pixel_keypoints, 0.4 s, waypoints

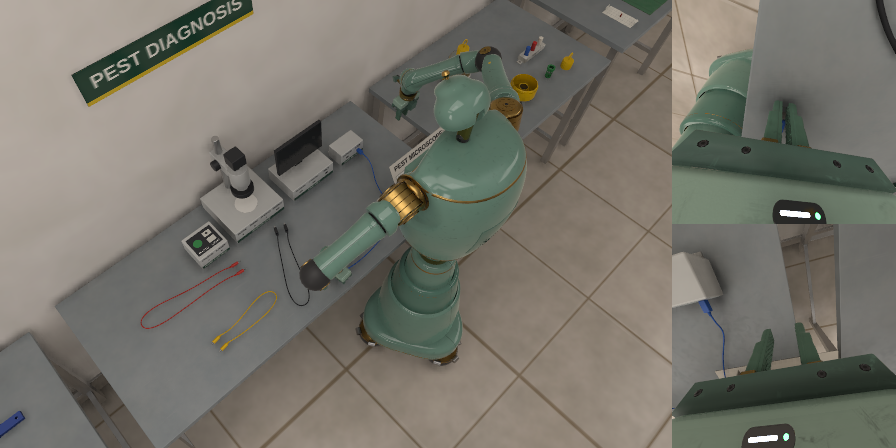R 271 -452 2247, -8 45 89, 73 -58 36, 31. L 10 198 2032, 11 40 91, -75 -56 34, 7. Base. Camera 1854, 0 -52 -85

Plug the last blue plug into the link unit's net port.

R563325470548359466556353470 L491521471493528475495534477 B500500500
